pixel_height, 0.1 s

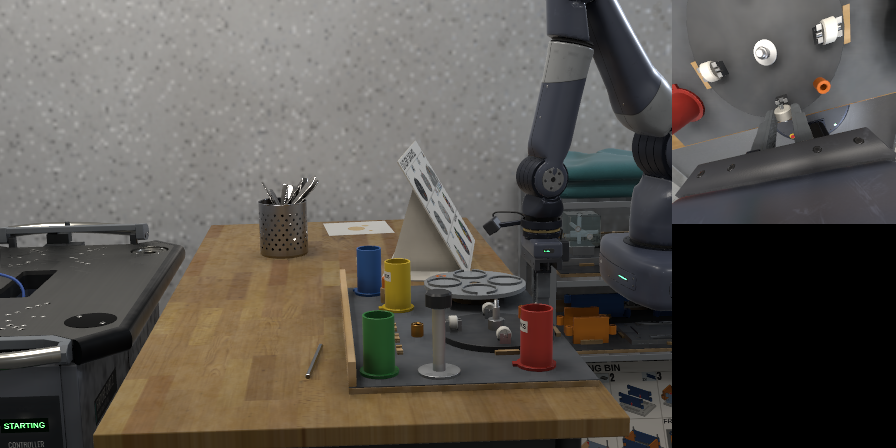R 343 468 1664, 0 100 0, -2 0 100, 23. Base. Camera 534, -1 19 98, 100 3 0

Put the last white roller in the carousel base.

R539306061500500500497
